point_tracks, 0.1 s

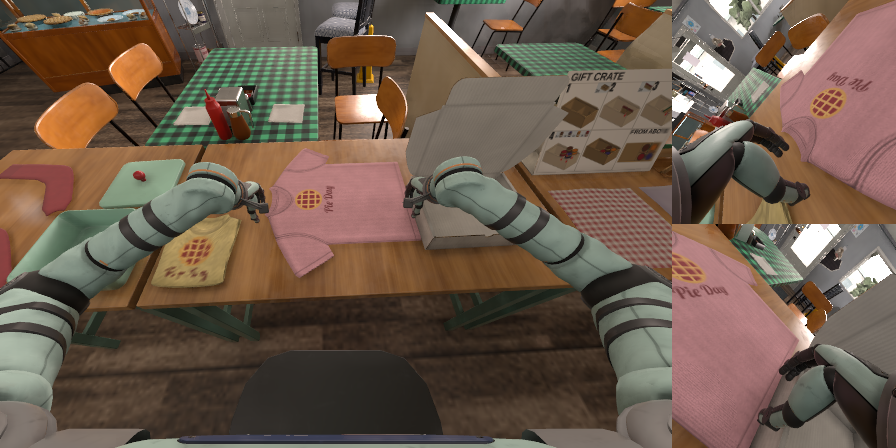R 201 -50 595, 0 57 82, -3 -82 57, 49, tips 13 9 105, 18 70 105, 4 71 105. L -201 -37 582, 0 58 82, 1 82 -58, 48, tips 13 -10 105, 18 -70 106, 4 -70 105. Base. Head 0 47. Camera 544, 0 -57 -82
0: (425.5, 169.3, 0.497)
1: (413.6, 214.4, 0.575)
2: (407.8, 194.2, 0.615)
3: (0.013, 0.009, 0.105)
4: (0.018, 0.070, 0.105)
5: (0.004, 0.071, 0.105)
10: (242.1, 174.0, 0.484)
11: (255.1, 219.5, 0.562)
12: (260.1, 199.0, 0.602)
13: (0.013, -0.010, 0.105)
14: (0.018, -0.070, 0.106)
15: (0.004, -0.070, 0.105)
base: (0.000, 0.000, 0.000)
head: (0.000, 0.821)

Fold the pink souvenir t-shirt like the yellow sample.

0: (424.7, 173.4, 0.510)
1: (413.1, 217.0, 0.588)
2: (407.4, 197.0, 0.628)
3: (0.013, 0.008, 0.105)
4: (0.018, 0.070, 0.106)
5: (0.004, 0.070, 0.105)
10: (249.8, 177.6, 0.498)
11: (261.5, 221.5, 0.577)
12: (265.9, 200.8, 0.616)
13: (0.013, -0.008, 0.105)
14: (0.018, -0.071, 0.106)
